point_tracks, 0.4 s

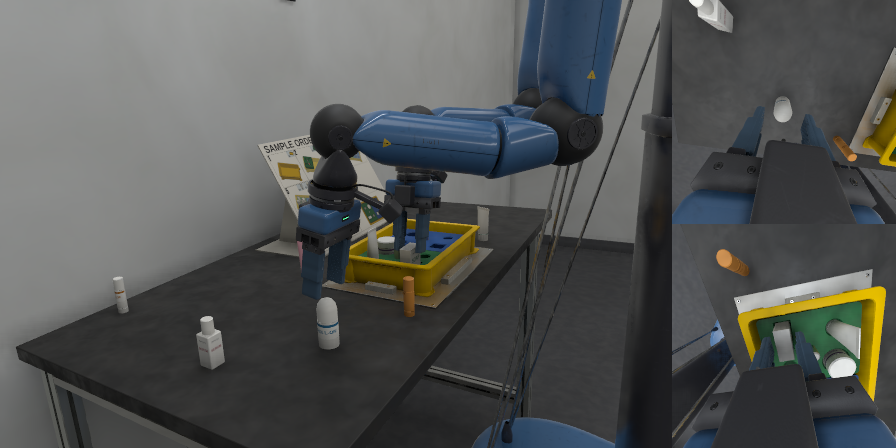R 141 40 971, -3 99 12, -84 -9 53, 33. L -17 86 761, -9 93 35, 54 -25 80, 54. Base. Camera 1167, -6 -96 -26
0: (412.3, 180.8, 0.956)
1: (422.0, 245.5, 0.956)
2: (396.5, 242.3, 0.985)
10: (330.3, 204.3, 0.719)
11: (336.7, 272.1, 0.791)
12: (309.0, 289.0, 0.731)
base: (0.000, 0.000, 0.000)

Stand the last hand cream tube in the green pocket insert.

0: (433.3, 161.7, 0.994)
1: (436.7, 224.5, 0.993)
2: (416.9, 219.8, 1.034)
10: (330.4, 204.2, 0.719)
11: (336.8, 272.0, 0.791)
12: (309.1, 288.9, 0.731)
